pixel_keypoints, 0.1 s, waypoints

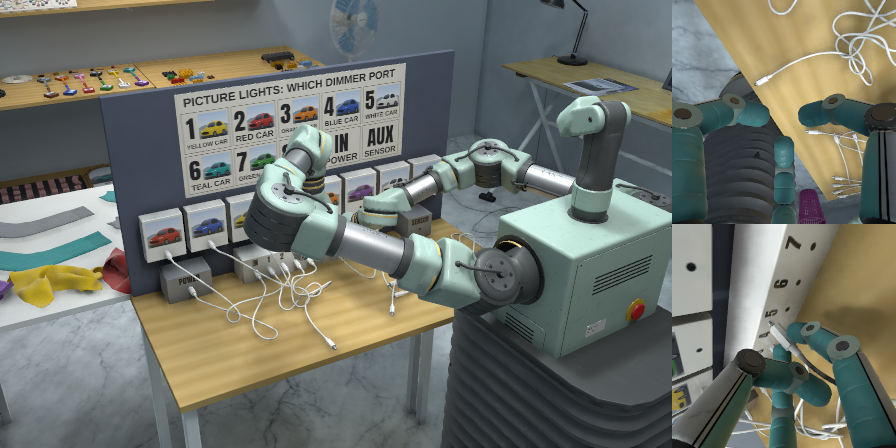R -13 54 1698, -47 35 81, 15 94 -32, 20, tips 0 28 102, 11 5 149, -13 5 149. L -54 62 1411, -1 88 47, -51 -40 76, 28, tips 0 22 132, 19 -11 133, -19 -11 133. Base. Camera 924, 0 -88 -47

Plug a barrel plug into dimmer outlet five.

R516511504493528503494543505t500500500i494499498m507498498 L473466500467534502480551499t500500500i501501500m500500500 B500499500
